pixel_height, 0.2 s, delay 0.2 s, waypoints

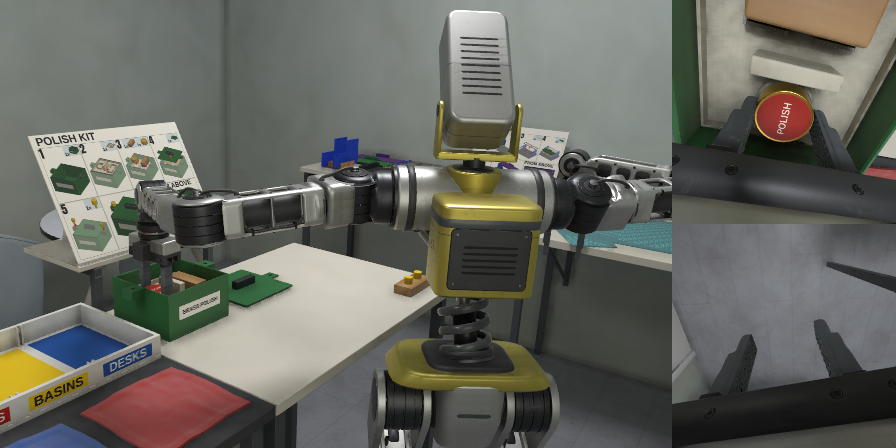R 547 447 1421, 0 100 0, -92 0 40, 60. L -366 528 1290, 0 100 0, 83 0 -56, 54. Base. Camera 610, 1 27 96, 100 -4 0

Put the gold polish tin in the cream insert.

R561251163500500500500 L155288083500501500509 B500500500
